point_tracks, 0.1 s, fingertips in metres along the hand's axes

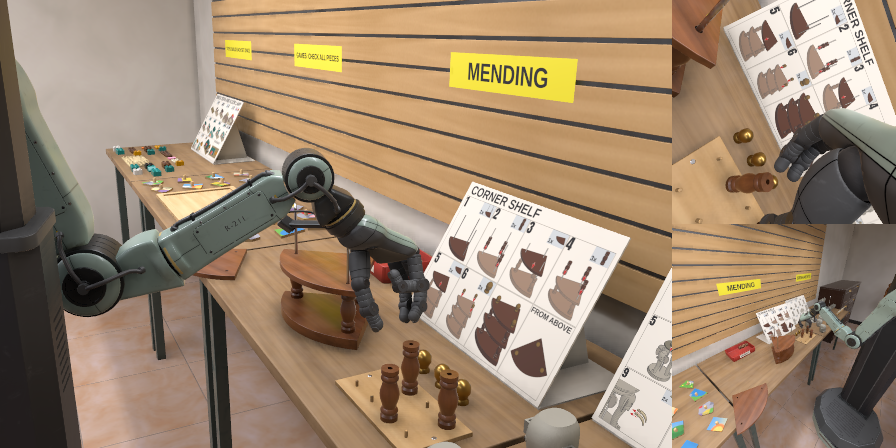R 88 143 1024, 19 98 -8, 79 -11 60, 49, tips 19 22 148, 31 90 150, 9 90 150, -13 48 79. Base. Camera 576, 0 -96 -29
0: (376.6, 239.3, 1.033)
1: (375.0, 318.8, 1.003)
2: (407.5, 310.4, 1.045)
3 thumb: (0.019, 0.022, 0.148)
4 index: (0.031, 0.090, 0.150)
5 middle: (0.009, 0.090, 0.150)
6 ring: (-0.013, 0.048, 0.079)
base: (0.000, 0.000, 0.000)

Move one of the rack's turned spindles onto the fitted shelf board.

0: (391.0, 239.1, 1.009)
1: (383.3, 320.6, 0.990)
2: (419.4, 312.2, 1.025)
4 index: (0.031, 0.091, 0.150)
